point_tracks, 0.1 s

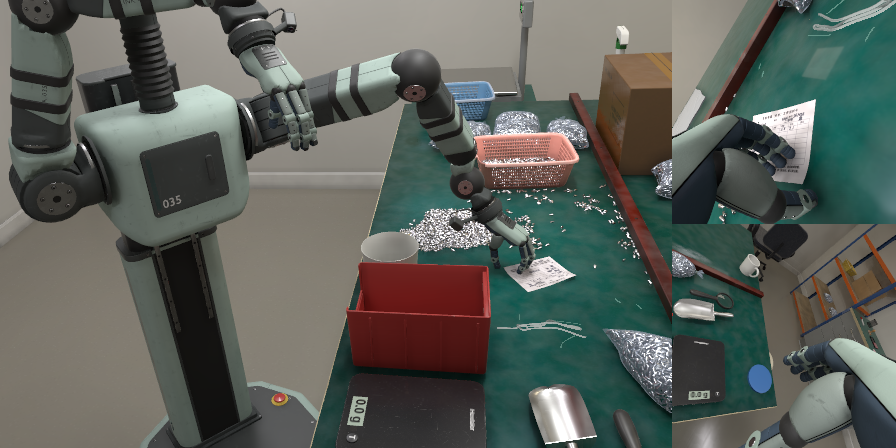R -63 -129 835, 8 87 48, 56 36 -74, 81, tips 13 -10 103, 18 89 104, 3 90 105, -11 90 102. L 366 89 1277, 9 87 48, -89 -15 43, 34, tips 13 -16 105, 18 -62 106, 3 -63 105, -10 -64 102. Camera 1487, -8 -87 -48
0: (278.8, 41.2, 0.777)
1: (272.1, 121.0, 0.873)
2: (309.1, 138.8, 0.798)
3: (0.013, -0.010, 0.103)
4: (0.018, 0.089, 0.104)
5: (0.003, 0.090, 0.105)
6: (-0.011, 0.090, 0.102)
10: (511.0, 215.0, 1.220)
11: (495.2, 262.6, 1.289)
12: (521.1, 267.2, 1.266)
13: (0.013, -0.016, 0.105)
14: (0.018, -0.062, 0.106)
15: (0.003, -0.063, 0.105)
16: (-0.010, -0.064, 0.102)

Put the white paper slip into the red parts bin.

0: (278.8, 41.3, 0.778)
1: (272.2, 121.1, 0.873)
2: (309.2, 138.9, 0.798)
10: (511.1, 215.4, 1.221)
11: (496.0, 263.1, 1.290)
12: (520.3, 267.4, 1.268)
13: (0.013, -0.019, 0.105)
14: (0.018, -0.059, 0.106)
15: (0.003, -0.062, 0.105)
16: (-0.010, -0.062, 0.102)
